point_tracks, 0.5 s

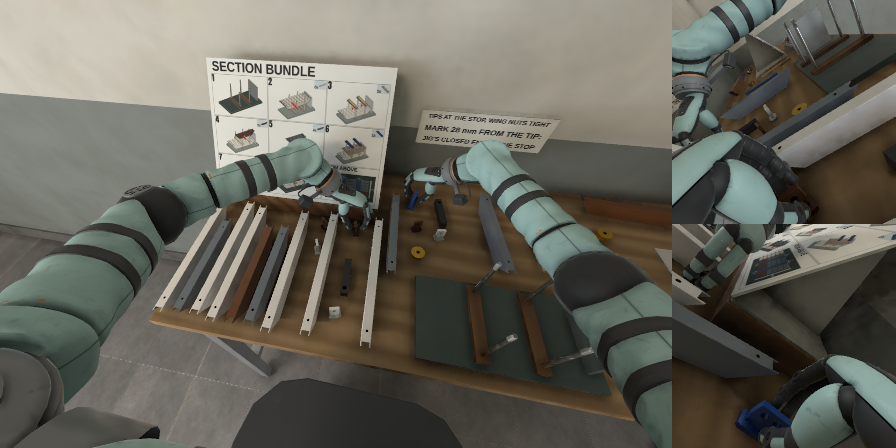R 209 -73 706, -7 55 83, -78 -55 30, 17, tips 12 25 104, 18 54 105, 4 55 105. L 49 3 649, 10 77 64, -99 7 7, 17, tips 13 -25 105, 18 -54 106, 4 -53 105. Base. Head 12 46. Camera 545, -2 -62 -79
0: (430.5, 161.7, 0.606)
1: (420.0, 199.2, 0.700)
2: (407.8, 191.9, 0.711)
3: (0.012, 0.025, 0.104)
4: (0.018, 0.054, 0.105)
5: (0.004, 0.055, 0.105)
10: (352.0, 181.6, 0.573)
11: (347.4, 224.7, 0.650)
12: (362.4, 223.6, 0.648)
13: (0.013, -0.025, 0.105)
14: (0.018, -0.054, 0.106)
15: (0.004, -0.053, 0.105)
base: (0.000, 0.000, 0.000)
head: (0.201, 0.800)

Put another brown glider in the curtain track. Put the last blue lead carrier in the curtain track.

0: (430.5, 161.8, 0.606)
1: (418.3, 198.2, 0.702)
2: (409.4, 192.9, 0.710)
3: (0.012, 0.030, 0.104)
4: (0.018, 0.049, 0.105)
5: (0.004, 0.050, 0.105)
10: (352.0, 181.8, 0.573)
11: (350.1, 224.6, 0.650)
12: (359.8, 223.9, 0.649)
13: (0.013, -0.032, 0.105)
14: (0.017, -0.048, 0.106)
15: (0.004, -0.048, 0.105)
head: (0.204, 0.799)
